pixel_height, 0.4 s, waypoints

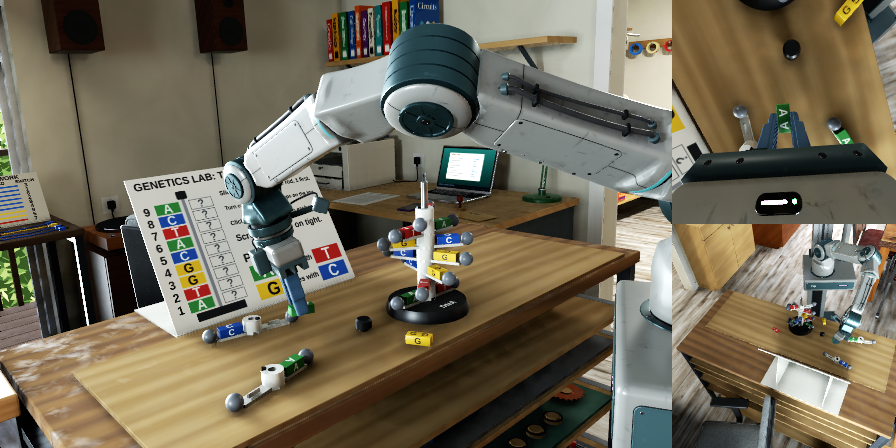R -80 333 889, 23 97 11, 40 1 -92, 17. Camera 401, -1 22 98, 100 6 0

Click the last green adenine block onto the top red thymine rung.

R353234172500447500483
